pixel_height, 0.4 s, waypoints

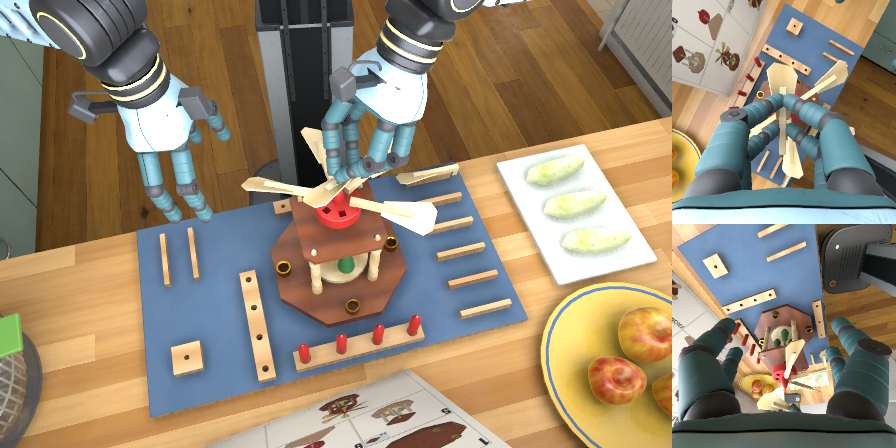R -164 495 366, 18 98 -1, 7 0 100, 99, tips 19 -58 131, 19 58 131, -19 58 131, -19 -58 131. L 14 471 356, -37 88 -30, -67 -2 75, 0, tips 19 5 131, 19 -6 132, -19 -11 130, -19 8 130. Base. Camera 738, 0 86 51, 100 0 0

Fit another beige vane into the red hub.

R198170243500500501499t500500500i500499500m500500500r500501500 L309192262498492501500t500491496i500513493m500510496r500490495
